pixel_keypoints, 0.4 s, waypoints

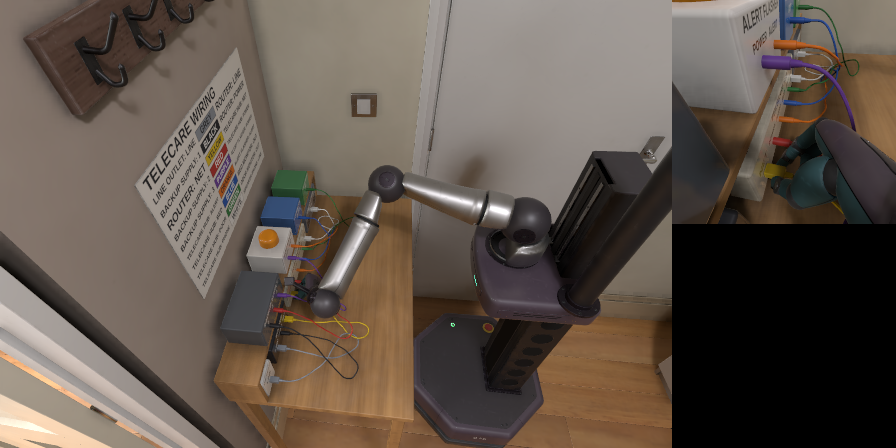R -121 220 1180, -53 49 69, 25 -69 68, 1, tips 14 36 124, 16 59 126, 7 44 64, -10 42 57, -22 41 52. Base. Camera 1845, -6 -68 -73

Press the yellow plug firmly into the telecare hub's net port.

R477581499458605502459601496t505533483i506464481m500501499r500501499l500501499 B500500500
